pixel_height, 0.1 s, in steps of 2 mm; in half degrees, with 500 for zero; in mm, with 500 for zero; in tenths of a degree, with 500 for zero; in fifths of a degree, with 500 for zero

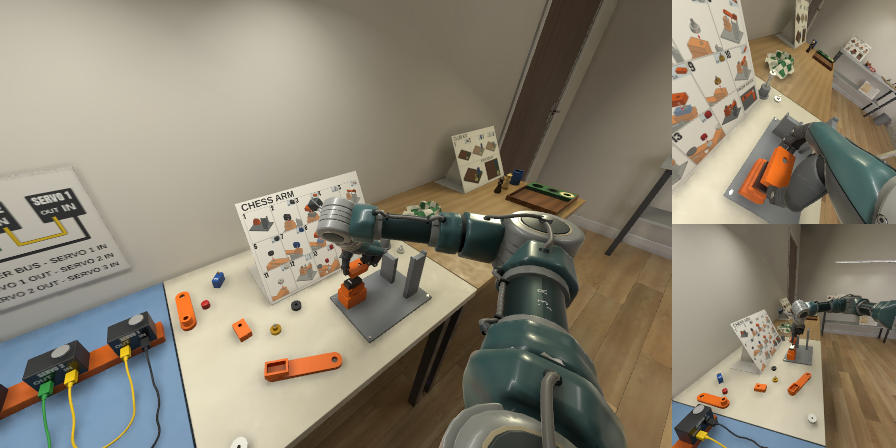R 54 455 501, -11 99 7, 79 5 61, 51, tips 15 13 124, 24 80 125, 6 80 125, -10 42 56, -22 42 51. Base. Head -44 33. Camera 1371, 0 54 84, 100 0 0

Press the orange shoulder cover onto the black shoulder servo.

R355270451499502500485t501523496i499488499m500488497r500500500l501499501 B500500500 E500500
